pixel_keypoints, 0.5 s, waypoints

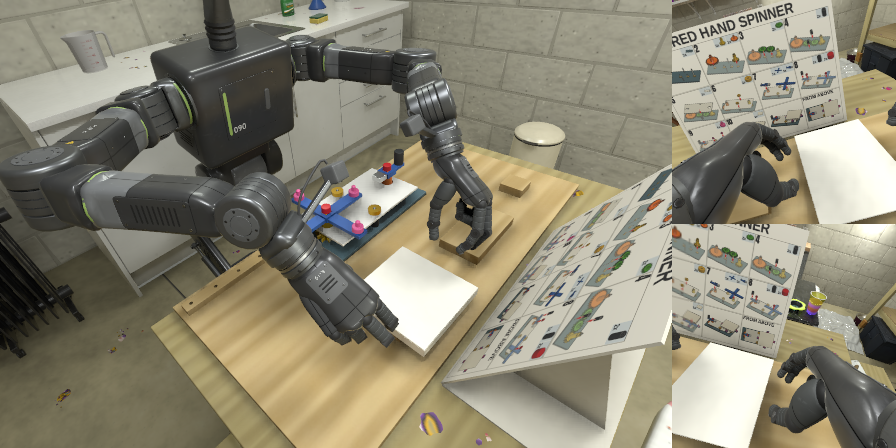R 48 127 513, 34 51 79, 61 52 -60, 40, tips 15 20 124, 24 75 126, 6 74 125, -10 40 66, -21 39 59. L 191 25 616, -20 90 39, -80 -38 46, 34, tips 15 -22 125, 24 -72 125, 6 -71 126, -10 -41 66, -22 -40 59. Base. Camera 519, -8 -77 -64

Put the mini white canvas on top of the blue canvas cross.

R509591522522617517551660518t500500500m500501500r500500500l500500499 L633431510593519511626541507t500503500i500497501m500497500r500500499l500500499 B500500500
